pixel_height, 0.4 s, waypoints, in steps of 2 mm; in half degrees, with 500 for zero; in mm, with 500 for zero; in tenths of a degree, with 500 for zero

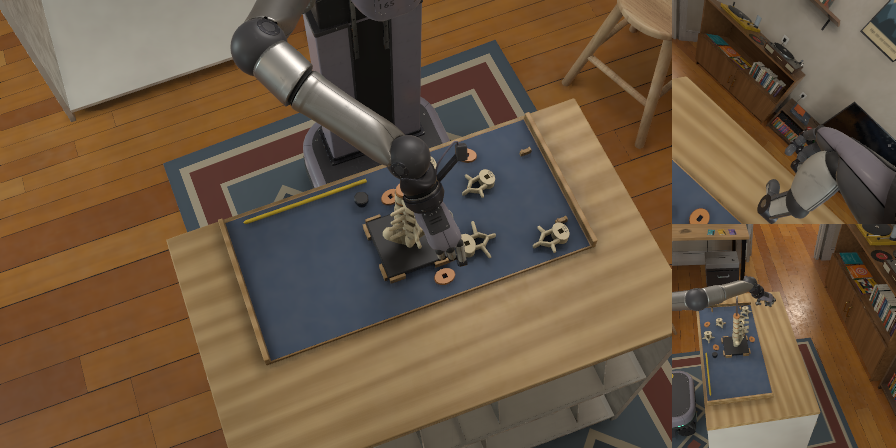R 92 1408 626, 16 98 8, 34 3 -94, 24, tips 14 14 90, 13 65 92, 5 37 62, -8 34 55. Base. Camera 2475, -7 90 43, 100 7 0

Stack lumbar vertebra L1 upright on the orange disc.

R487240488486499521501i501500500m500500500r500500500 B500500500
